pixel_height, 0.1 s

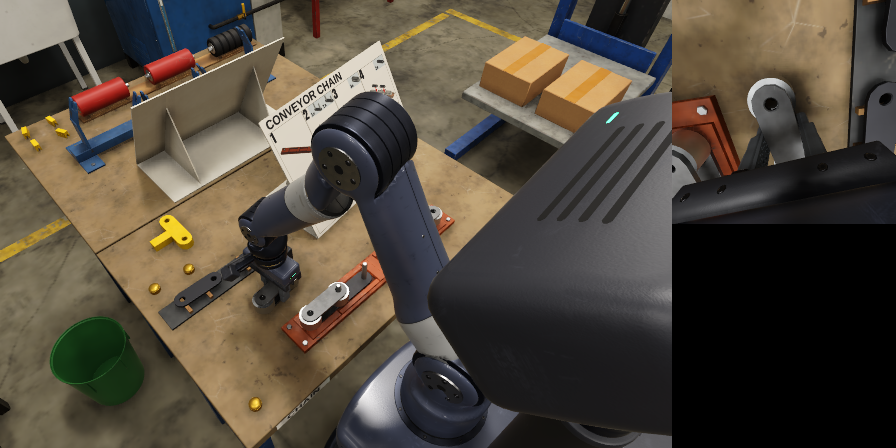R -128 843 520, 0 100 0, -79 0 62, 35. Base. Camera 858, 0 77 64, 100 0 0

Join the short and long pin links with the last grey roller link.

R275289016500500500465 B500500500
